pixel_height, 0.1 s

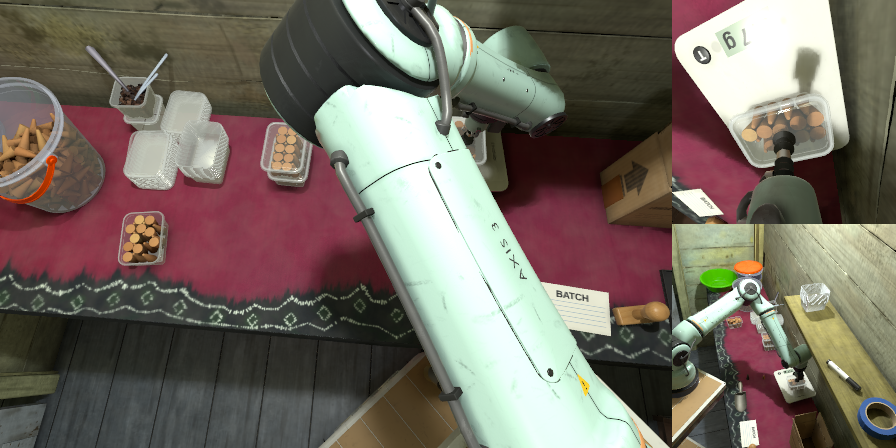R 239 644 396, 0 100 0, 14 0 99, 40. Camera 706, -1 94 33, 100 1 0

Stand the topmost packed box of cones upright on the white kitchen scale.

R466138067500500500500
